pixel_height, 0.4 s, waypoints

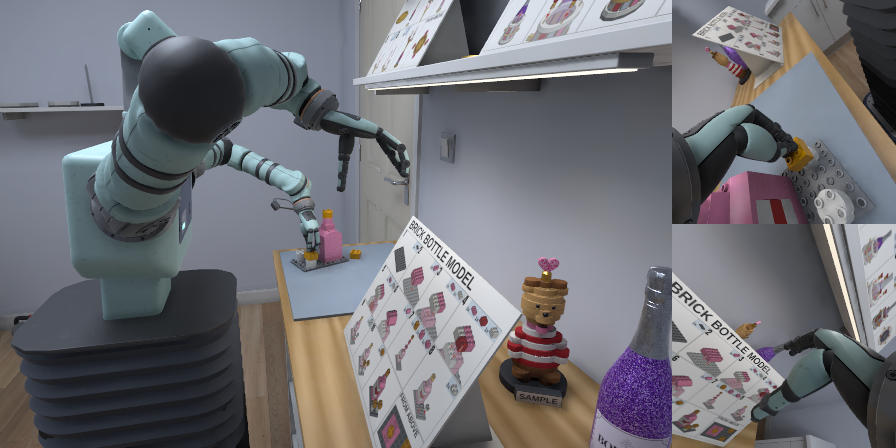R 54 120 642, 21 95 -23, 97 -24 -7, 81, tips 13 -10 103, 18 89 104, 3 89 105. L -84 432 1176, 0 100 0, -53 0 85, 0, tips 11 -42 102, 18 -37 104, 3 -38 103. Base. Camera 504, 0 29 96, 100 2 0

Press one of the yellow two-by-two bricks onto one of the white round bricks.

R371177383500500500500t500500500 L309252060500500501500t504486494i498511495m502505499
